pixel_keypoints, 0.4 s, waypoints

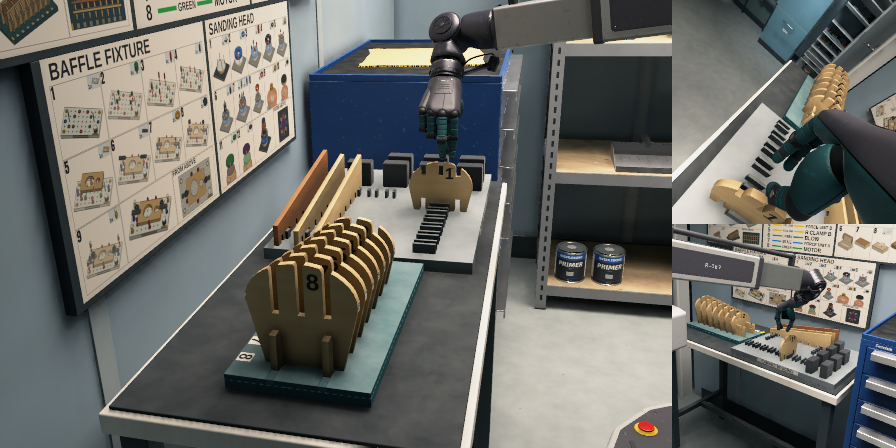R 214 -141 1358, 3 93 36, -26 35 -90, 21, tips 14 30 122, 24 65 123, 6 66 123, -8 31 78, -18 32 70. Base. Camera 518, -4 -93 -36

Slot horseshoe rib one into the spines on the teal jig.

R614297516613386514611393518t500500500i500500500m500499500r500500500l500500500 B500500500
